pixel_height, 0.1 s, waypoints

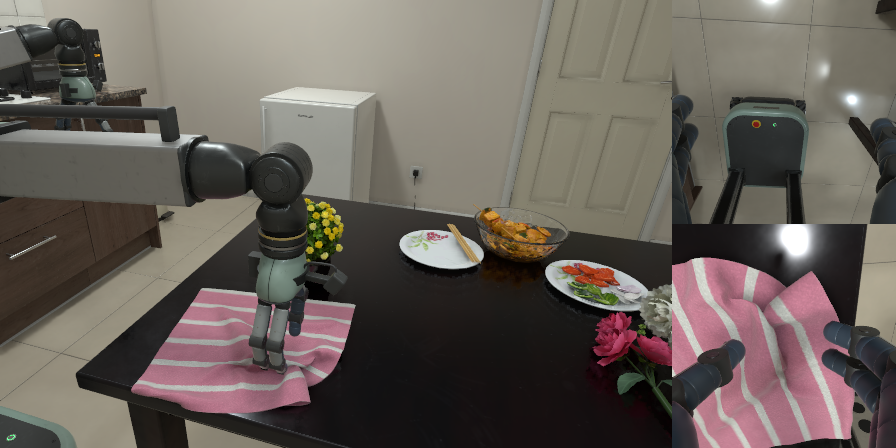R -56 398 475, 0 100 0, -29 0 -96, 58, tips 0 -38 146, 12 37 147, -12 37 147. L -638 278 1116, 0 100 0, 96 0 -28, 126, tips 0 75 145, 12 -74 147, -12 -74 147. Camera 469, 2 41 91, 100 -4 0

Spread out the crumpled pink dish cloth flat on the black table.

R279349063500547500514t500491500i500509500m500509500 L085134191
